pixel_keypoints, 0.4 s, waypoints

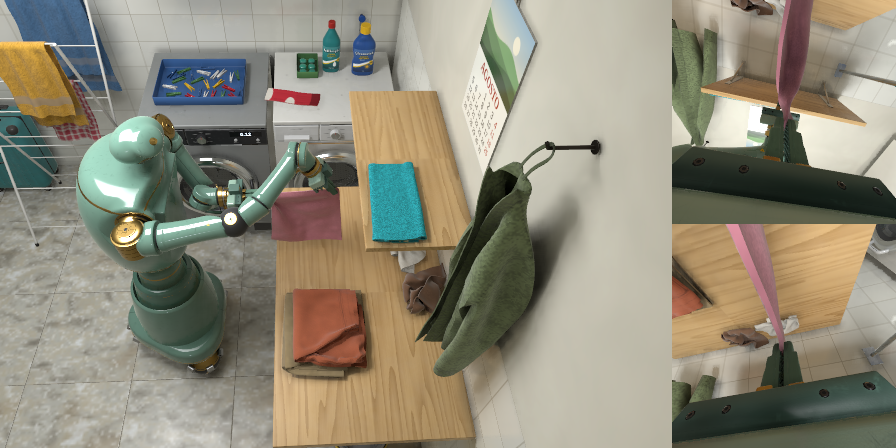R -8 -116 1727, 53 49 69, -5 -79 61, 3. L -243 -101 1717, 100 -6 2, -6 -80 60, 4. Base. Camera 2450, 3 -60 -80

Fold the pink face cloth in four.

R476417511496448512495443509 L394446514428448509428452512 B500500500
